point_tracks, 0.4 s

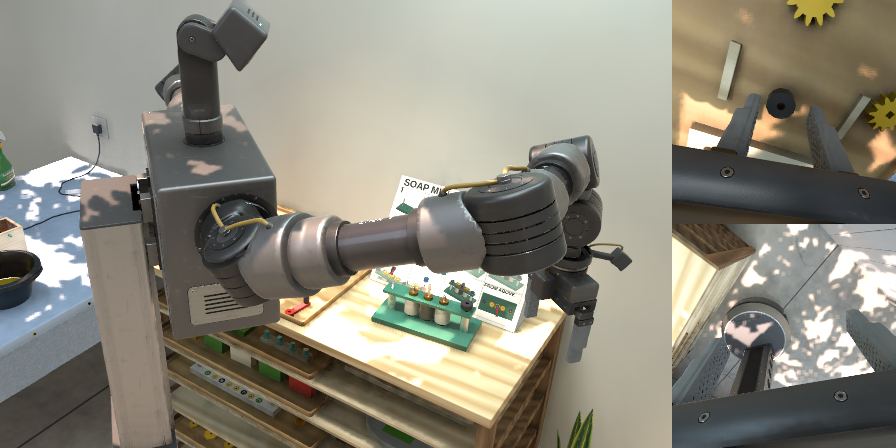R 343 171 1078, -2 88 47, 30 46 -84, 110. L -293 9 2042, -1 88 47, -90 -22 38, 44. Base. Camera 1029, 2 -88 -47
0: (564.1, 266.2, 1.021)
1: (528.7, 307.4, 1.132)
2: (575.2, 355.7, 1.024)
10: (235.6, 189.9, 1.985)
11: (228.8, 223.7, 2.054)
12: (246.8, 228.3, 2.030)
base: (0.000, 0.000, 0.000)

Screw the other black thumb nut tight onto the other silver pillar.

0: (564.5, 266.3, 1.022)
1: (529.1, 307.5, 1.133)
2: (575.6, 355.7, 1.024)
10: (237.9, 196.1, 1.997)
11: (231.1, 229.2, 2.067)
12: (249.0, 234.0, 2.043)
